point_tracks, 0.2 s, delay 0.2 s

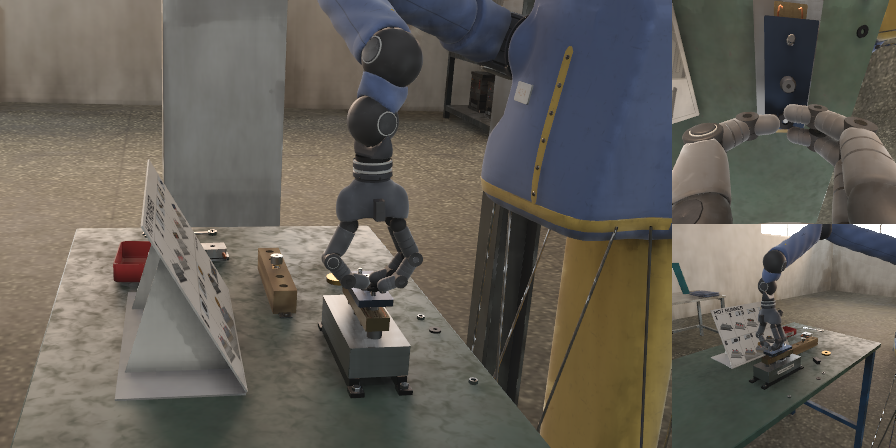R 57 99 1291, 1 96 29, 98 -7 19, 6, tips 0 -17 158, 15 9 159, -15 15 161. Base. Camera 604, 5 -96 -29
0: (371.4, 212.7, 1.256)
1: (363.0, 286.9, 1.288)
2: (379.2, 285.5, 1.293)
3: (0.000, -0.017, 0.158)
4: (0.015, 0.009, 0.159)
5: (-0.015, 0.015, 0.161)
base: (0.000, 0.000, 0.000)

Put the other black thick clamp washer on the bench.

0: (371.9, 207.7, 1.254)
1: (365.4, 281.9, 1.287)
2: (377.8, 280.8, 1.291)
3: (0.000, -0.015, 0.157)
4: (0.015, 0.009, 0.160)
5: (-0.015, 0.010, 0.158)
